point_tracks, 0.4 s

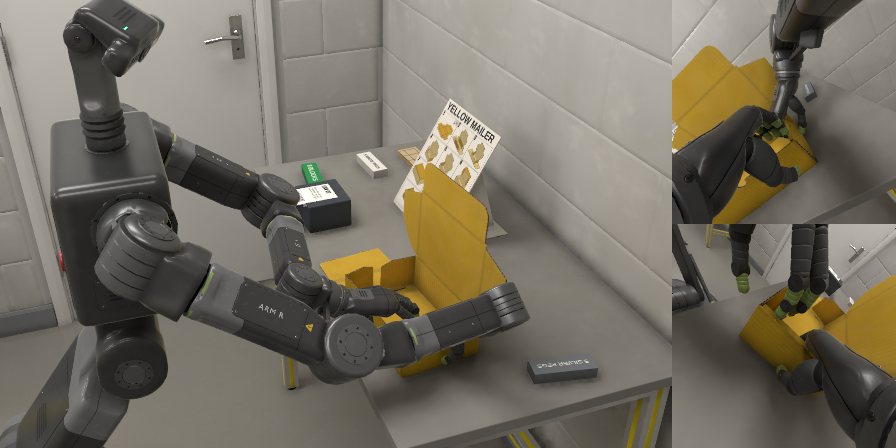R 210 258 1478, 0 83 56, -55 -47 69, 3, tips 18 48 119, 21 68 125, 3 65 126, -14 62 124, -30 93 108. L 110 211 1432, 41 73 55, -88 48 3, 55, tips 15 -10 124, 21 -78 126, 4 -83 125, -13 -84 121, -28 -86 109. Base. Camera 1802, -3 -86 -51
0: (451.0, 310.4, 1.411)
1: (449.8, 362.7, 1.470)
2: (441.9, 355.5, 1.486)
3: (0.018, 0.048, 0.119)
4: (0.021, 0.068, 0.125)
5: (0.003, 0.065, 0.126)
6: (-0.014, 0.062, 0.124)
7: (-0.030, 0.093, 0.108)
10: (369.3, 294.0, 1.366)
11: (376.7, 348.0, 1.433)
12: (412.9, 328.5, 1.431)
13: (0.015, -0.010, 0.124)
14: (0.021, -0.078, 0.126)
15: (0.004, -0.083, 0.125)
16: (-0.013, -0.084, 0.121)
17: (-0.028, -0.086, 0.109)
base: (0.000, 0.000, 0.000)

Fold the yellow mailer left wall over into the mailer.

0: (450.4, 314.1, 1.416)
1: (448.9, 366.5, 1.473)
2: (442.1, 360.4, 1.488)
3: (0.017, 0.063, 0.112)
4: (0.021, 0.061, 0.124)
5: (0.003, 0.063, 0.126)
6: (-0.013, 0.057, 0.122)
7: (-0.030, 0.095, 0.107)
10: (353.5, 272.7, 1.357)
11: (361.2, 328.0, 1.424)
12: (398.4, 307.2, 1.423)
14: (0.021, -0.082, 0.126)
15: (0.004, -0.084, 0.125)
16: (-0.013, -0.084, 0.122)
